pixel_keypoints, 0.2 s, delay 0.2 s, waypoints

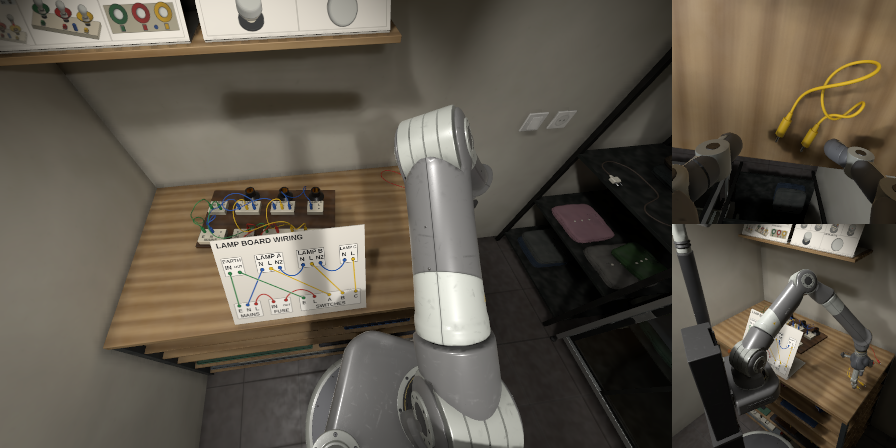R 400 25 965, 10 54 83, -24 -80 55, 82, tips 0 -54 176, 30 124 157, 0 51 178, -30 122 159. Base. Head 16 55. Camera 875, 0 -57 -82

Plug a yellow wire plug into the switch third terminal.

R616483512612526515601496508t500504500i500499501m500496500r500503497 B500500500 E500500
